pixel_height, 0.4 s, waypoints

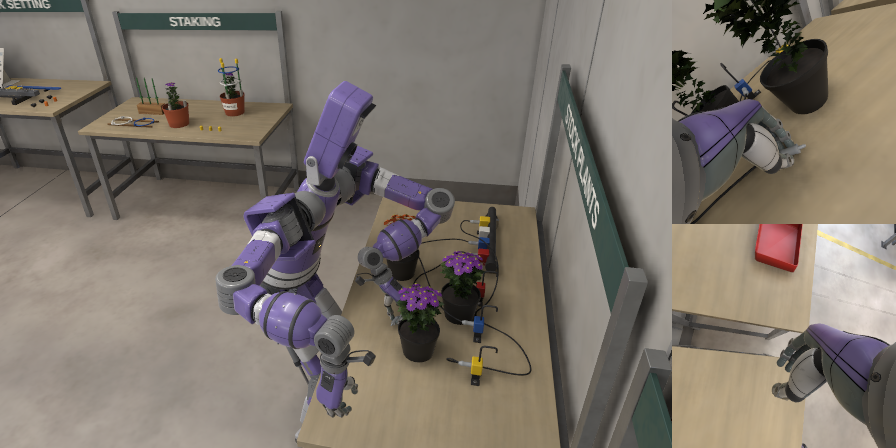R -23 1045 844, 35 82 44, -54 57 -62, 27, tips 14 26 125, 24 68 125, 6 68 125, -10 41 66. L 132 1204 1284, -4 100 -4, -89 -2 46, 9, tips 14 -34 124, 24 -56 126, 7 -59 125, -10 -40 61. Base. Camera 1231, -3 54 84, 100 5 0

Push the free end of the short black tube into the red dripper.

R349398185500500500501t500500500i500500500m499501500r500500499 L396302081505481509491t503484495i498509496m500508497r500499496 B500500500
